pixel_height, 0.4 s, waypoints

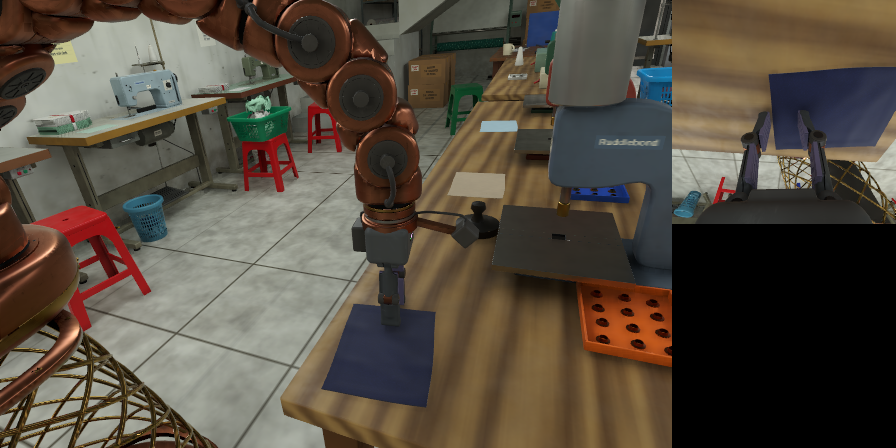R 45 354 454, 0 100 0, -28 0 -96, 36. Camera 373, -4 44 90, 99 10 0

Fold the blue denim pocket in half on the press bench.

R392309011500500500500
